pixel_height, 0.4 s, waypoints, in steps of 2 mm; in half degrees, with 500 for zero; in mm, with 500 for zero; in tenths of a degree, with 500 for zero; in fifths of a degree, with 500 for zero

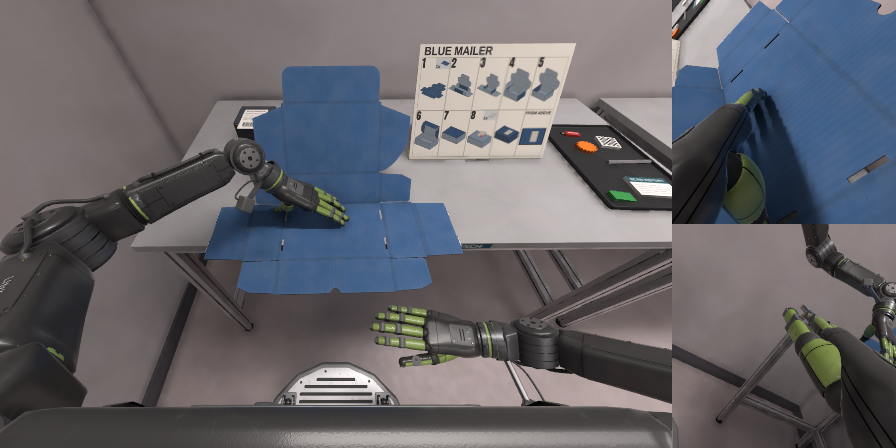R 146 563 111, -55 83 8, -83 -55 12, 29, tips 55 104 74, 27 144 97, 4 153 102, -18 145 97, -39 121 88. L -82 493 386, -4 100 3, -100 -4 2, 96, tips -17 25 107, 26 -143 96, 7 -155 101, -18 -145 96, -39 -125 84. Base. Head 0 52. Camera 1306, 0 79 62, 100 0 0

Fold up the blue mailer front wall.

R384334362501505505501i500500500m500500500r500500500l499502497 L302227400497499503500t510499505i501500500m502506506r500500500l500500500 B500500500
